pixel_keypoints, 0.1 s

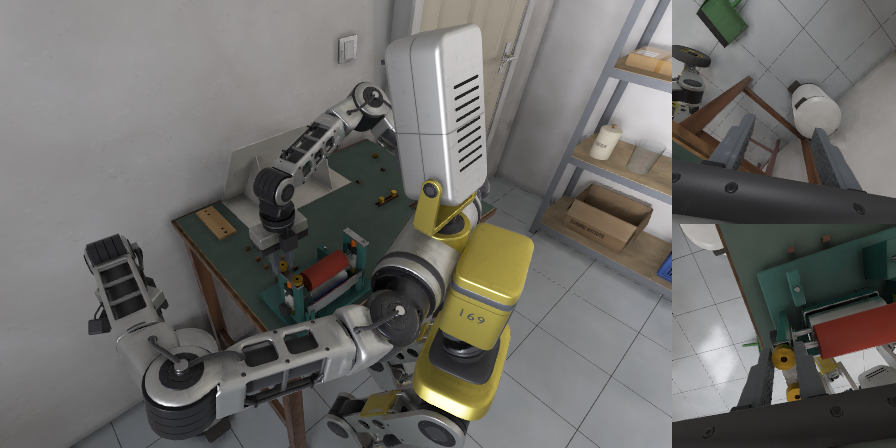R -117 90 848, -2 76 65, 78 -39 48, 22. L -375 211 766, -3 76 65, -95 -23 23, 60. Base. Camera 805, 2 -76 -65

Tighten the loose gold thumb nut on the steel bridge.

R442498500438561509454558491 L293598500 B500500500
